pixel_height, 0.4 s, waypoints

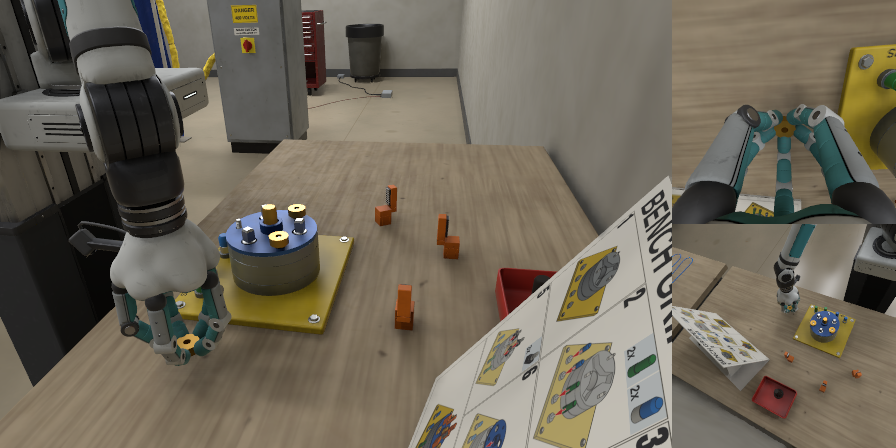R -183 349 400, 0 100 0, 94 0 35, 20, tips 0 -16 147, 17 -4 146, 12 15 147, -11 15 146, -16 -6 147. Base. Camera 392, -2 46 89, 100 4 0

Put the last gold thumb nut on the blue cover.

R180277115501479500486t500516491i479504487m486482487r513483487l520509487
